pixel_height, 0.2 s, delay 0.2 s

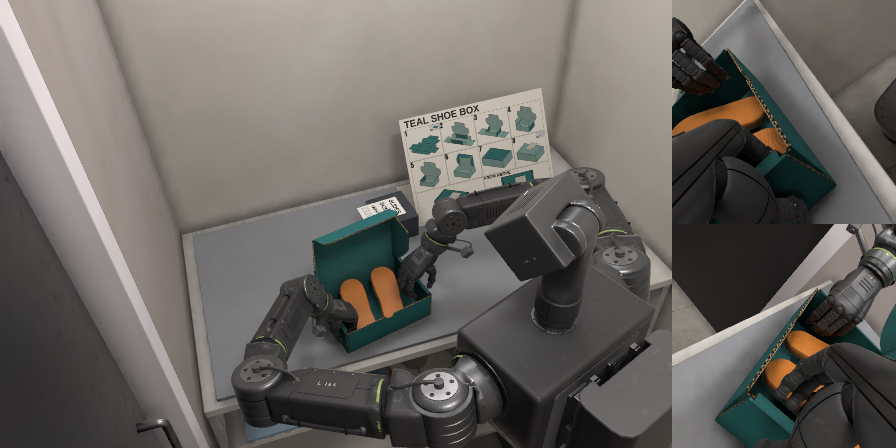R 103 1123 998, 7 100 4, -89 8 -46, 34, tips 13 16 104, 18 63 105, 3 63 105, -11 63 102, -23 65 92. L -86 1161 902, -10 99 -3, -90 -10 -42, 3, tips 14 -29 104, 16 -44 104, 3 -44 104, -10 -46 101, -23 -46 91. Base. Camera 1203, -6 67 74, 100 9 0

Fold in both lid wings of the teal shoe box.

R420290071500500500501t500500500i500500500r500500500l500500500 L343338033499500500497t504465481i500518491m501508496r500499500l500500500 B500500500
